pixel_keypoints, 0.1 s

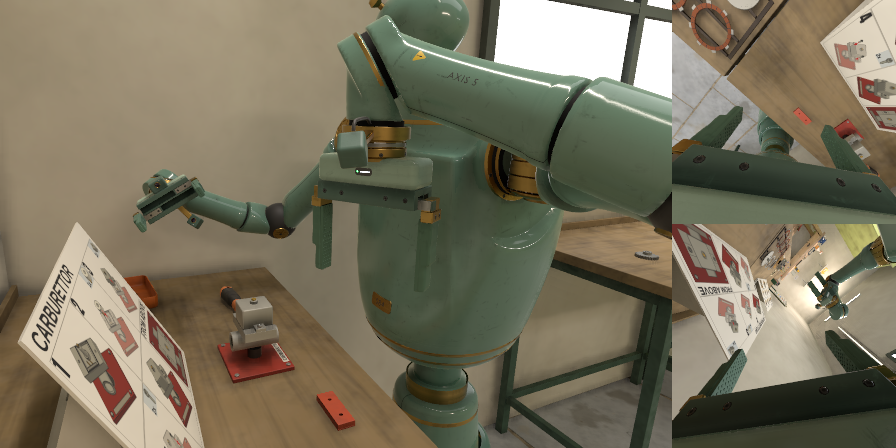R -307 -30 851, 39 23 -89, 81 -54 22, 110. L 37 47 500, -3 97 23, -85 -14 51, 110. Base. Camera 444, 3 -97 -23

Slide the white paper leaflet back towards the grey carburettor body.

R335455503309499503370444504 L538398499 B500500500
